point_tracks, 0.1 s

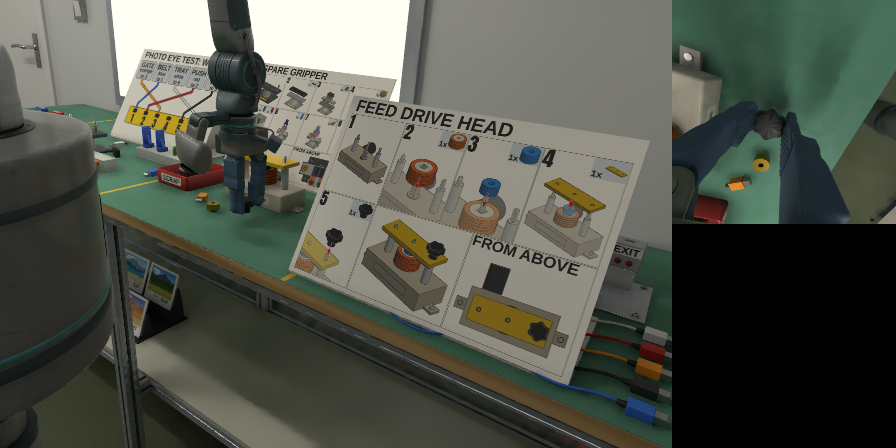R -186 -34 944, -6 93 37, -56 27 -78, 34. Base. Camera 364, 6 -93 -37
0: (237.4, 143.5, 0.900)
1: (248.0, 201.7, 0.965)
2: (228.0, 208.6, 0.923)
base: (0.000, 0.000, 0.000)

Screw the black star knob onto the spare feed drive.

0: (238.4, 128.7, 0.891)
1: (247.2, 189.0, 0.953)
2: (230.9, 194.5, 0.917)
